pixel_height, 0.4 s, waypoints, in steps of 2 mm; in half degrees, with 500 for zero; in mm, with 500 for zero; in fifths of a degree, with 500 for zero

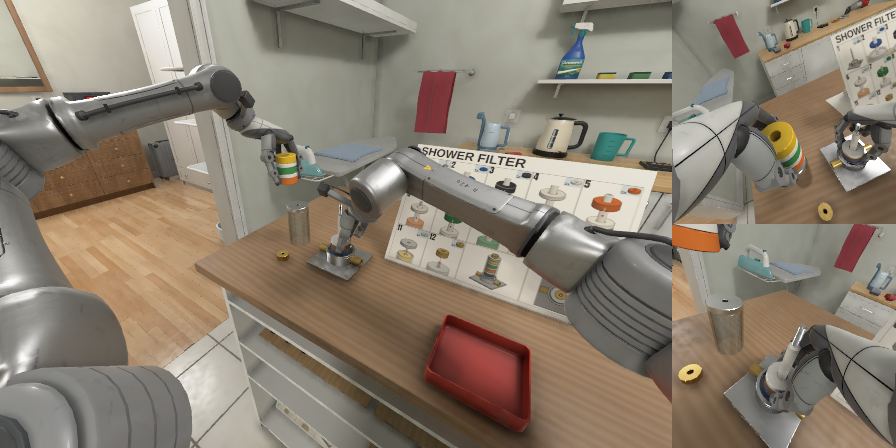R 15 343 544, -33 94 9, 26 -1 96, 41, tips 14 21 134, 26 77 135, 6 78 135, -11 44 67. L -119 198 616, 23 96 -16, -58 0 -82, 40, tips 14 -21 134, 26 -77 135, 7 -77 135, -11 -47 60. Head 35 28. Camera 1279, 0 47 88, 100 0 0

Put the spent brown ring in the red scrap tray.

R341234478500500500485t502521496i499488498m500489497r500501495 L286175541500500500485t500478495i499511498m500510497r500501500
